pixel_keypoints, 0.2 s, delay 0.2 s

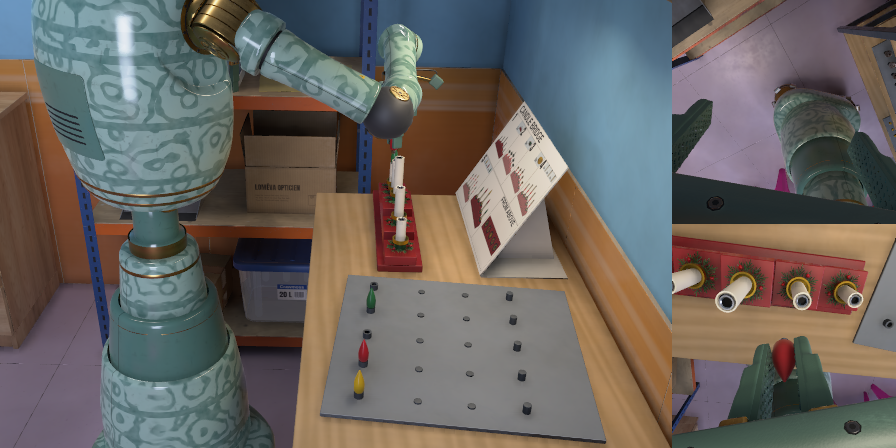R 129 -184 1625, -2 89 46, 32 44 -84, 18. L -306 -373 1940, -1 88 47, 73 33 -60, 110. Base. Camera 849, 1 -88 -47

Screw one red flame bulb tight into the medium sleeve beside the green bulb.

R563283552555356546566361555 L381220500 B500500500
